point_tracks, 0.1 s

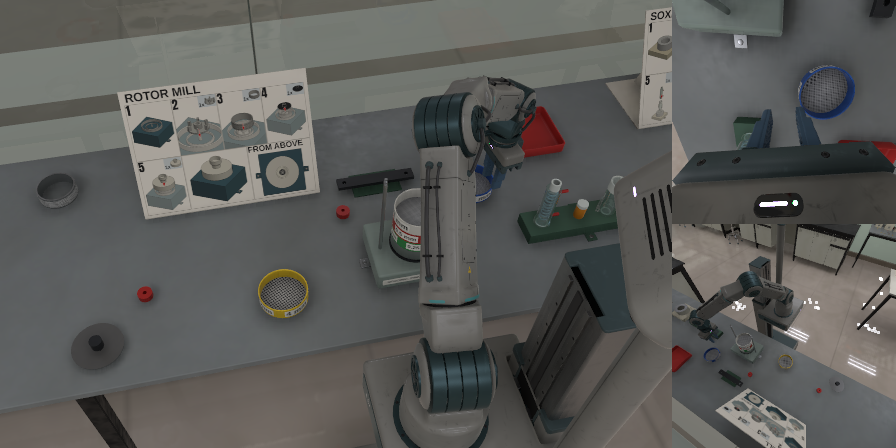R 350 -104 1505, -1 63 78, -35 -73 59, 30. Base. Camera 1238, 0 -62 -78
0: (501.9, 137.5, 1.412)
1: (496.6, 184.2, 1.491)
2: (485.8, 168.7, 1.520)
base: (0.000, 0.000, 0.000)

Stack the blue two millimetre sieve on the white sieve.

0: (497.3, 138.7, 1.451)
1: (493.0, 183.7, 1.531)
2: (481.6, 168.9, 1.559)
